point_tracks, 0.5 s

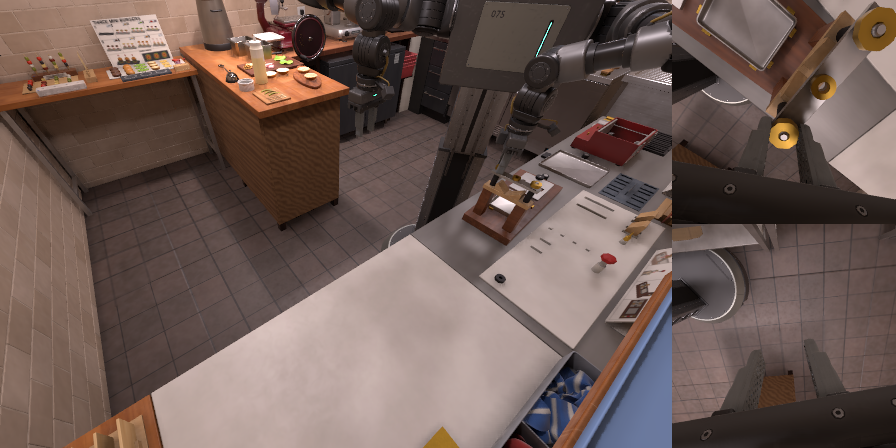R 88 -286 846, 0 71 71, -72 49 -49, 42. L 517 -179 877, -1 71 71, -43 64 -64, 27. Base. Camera 1580, 0 -70 -71
0: (367.5, 86.6, 0.761)
1: (370.8, 125.1, 0.861)
2: (357.2, 131.7, 0.831)
10: (517.9, 129.9, 0.792)
11: (499.6, 169.8, 0.862)
12: (500.4, 162.3, 0.892)
base: (0.000, 0.000, 0.000)

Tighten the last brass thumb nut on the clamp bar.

0: (367.4, 86.7, 0.761)
1: (370.8, 125.2, 0.861)
2: (357.1, 131.8, 0.831)
10: (518.0, 129.9, 0.792)
11: (496.6, 165.8, 0.878)
12: (503.3, 166.0, 0.877)
